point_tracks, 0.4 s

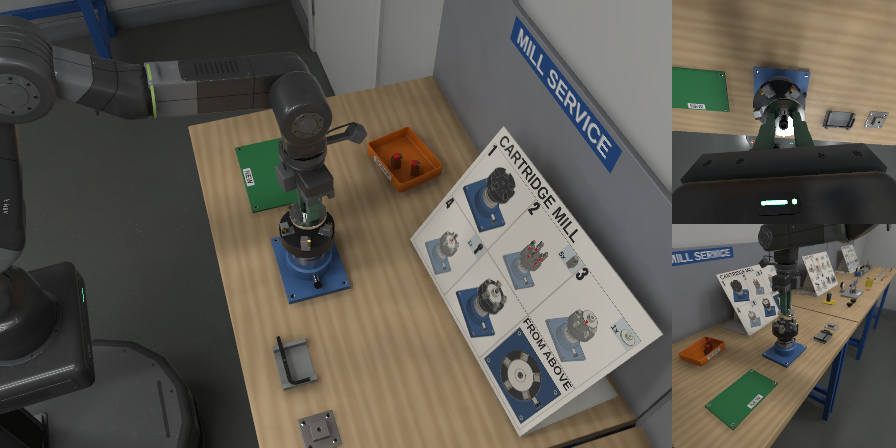R -46 -29 1057, 1 60 80, 45 71 -54, 24. Camera 1025, 0 -59 -80
0: (303.9, 157.9, 0.961)
1: (302.2, 197.2, 1.069)
2: (313.2, 215.1, 1.045)

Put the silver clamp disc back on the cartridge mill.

0: (301.2, 163.4, 0.981)
1: (302.5, 205.9, 1.082)
2: (307.4, 214.1, 1.072)
